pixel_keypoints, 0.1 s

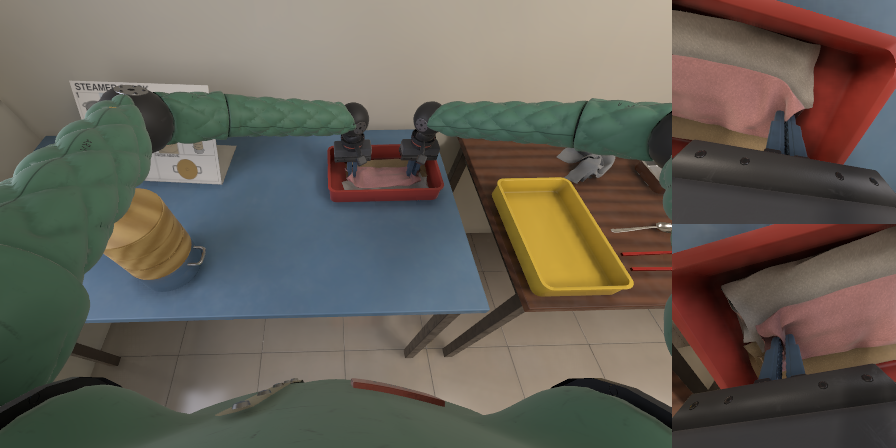R 251 -173 992, -3 56 83, -100 1 -5, 7. L 53 -168 986, 3 56 83, -100 5 1, 2. Base. Head 0 55. Camera 752, 0 -57 -83

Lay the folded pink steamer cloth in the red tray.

R586379500581421500570421500 L514382502509424502519423502 B500500500
